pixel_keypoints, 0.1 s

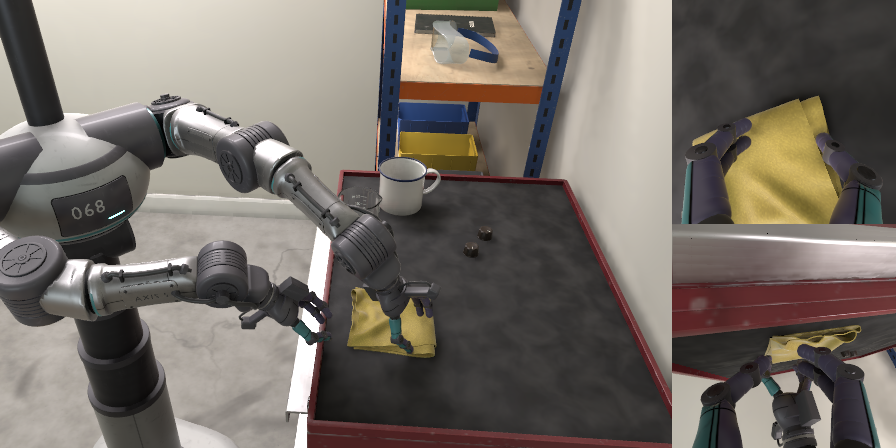R -16 138 801, 70 45 55, -13 -68 72, 21, tips 0 -16 96, 8 16 97, -8 15 97. L 112 147 825, 45 69 56, -43 72 -55, 50, tips 0 31 96, 8 -30 97, -8 -30 97. Camera 1573, 1 -82 -57

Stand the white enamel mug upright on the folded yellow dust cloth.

R418597498488668496484629501t500499501i500500501m500501500 L544571500570686499588622501t500501500i500500500m500501500
